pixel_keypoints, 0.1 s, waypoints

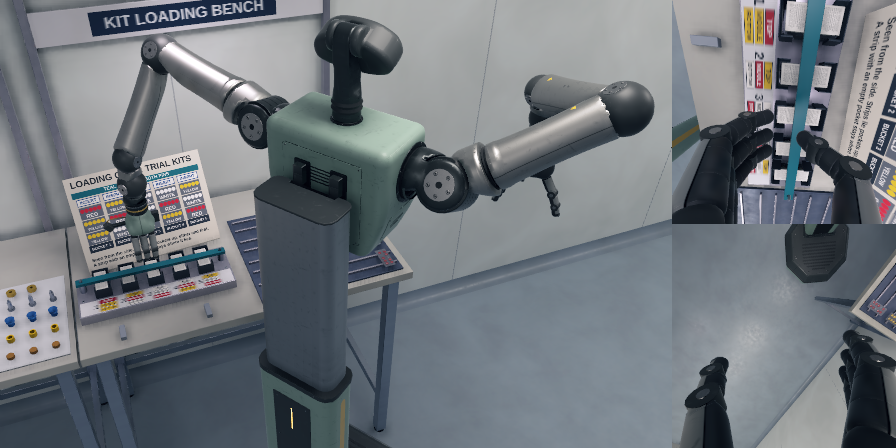R 481 -58 1606, -1 80 60, -83 -34 44, 126, tips 0 -75 145, 23 74 147, 0 74 147, -23 74 147. L -548 80 1839, -1 80 59, -37 -56 74, 26, tips 0 24 144, 23 -20 146, 0 -20 146, -23 -20 147. Base. Camera 1312, 1 -80 -60

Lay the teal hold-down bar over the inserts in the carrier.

R698403500717478500661450500 L308495473314536478317555471t500507501i500493500m500493500r500493500 B500500500
